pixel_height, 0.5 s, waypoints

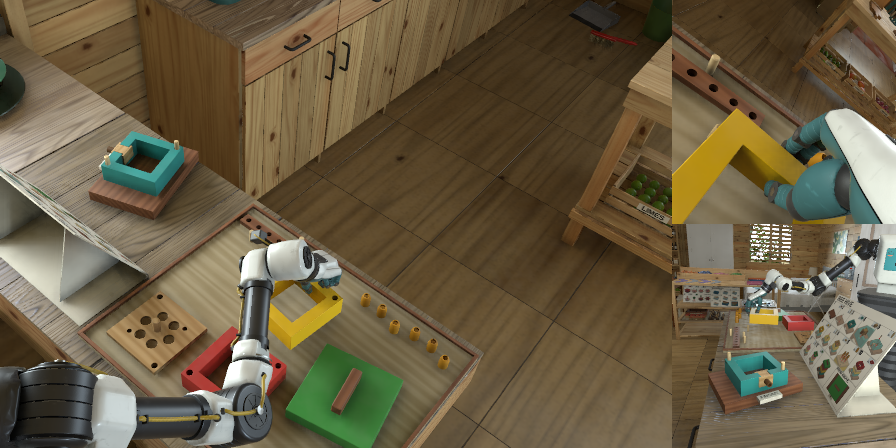R 65 1197 947, 0 100 0, 62 0 78, 19, tips 18 39 125, 21 74 128, 2 72 129, -10 40 66, -22 39 59. Base. Camera 1288, 7 72 69, 100 -10 0

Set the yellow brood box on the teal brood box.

R327264166498511502485t501527487i500488498m501486496r500500500l500500500 B500500500
